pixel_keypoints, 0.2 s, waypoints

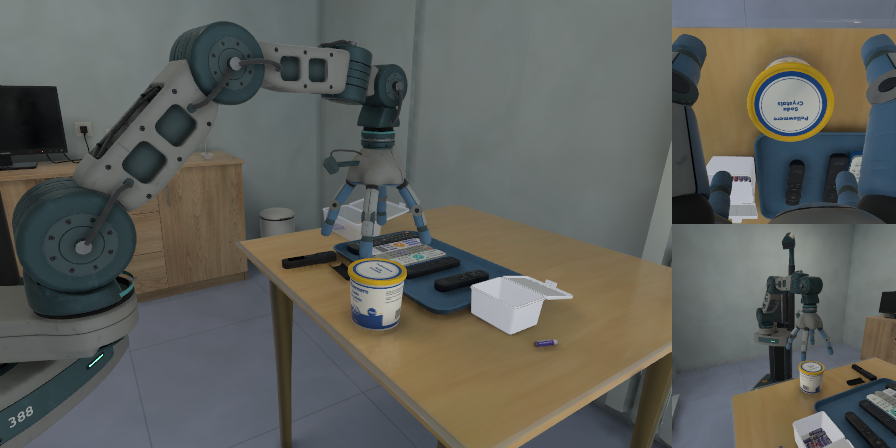R 73 15 797, -1 95 30, 24 -29 93, 160, tips 0 -93 157, 93 0 158, 0 94 158, -94 0 158. Camera 443, 1 -95 -30

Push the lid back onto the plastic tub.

R536395465524517462540475469t500500501i501500500m500500500r500500500
